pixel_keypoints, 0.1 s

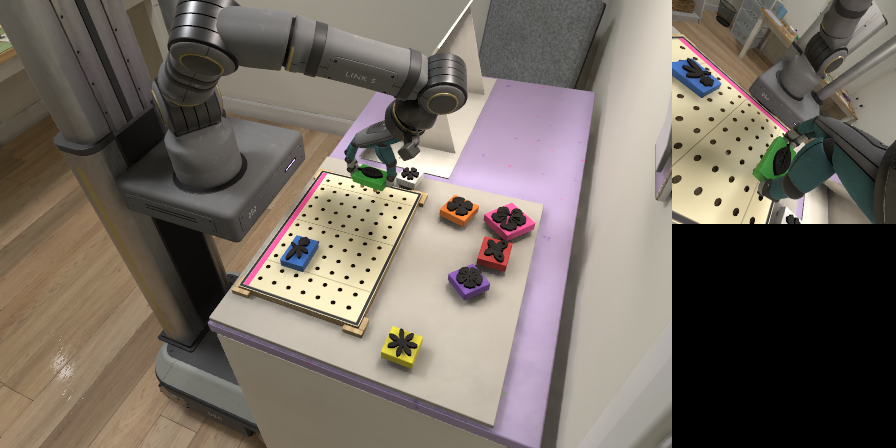R 61 -82 820, 7 71 70, -84 -33 43, 53, tips 13 7 104, 18 72 105, 4 72 105. Camera 608, -7 -71 -70

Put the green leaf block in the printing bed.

R529341529546435535515424520t501520497i500488499m499492499
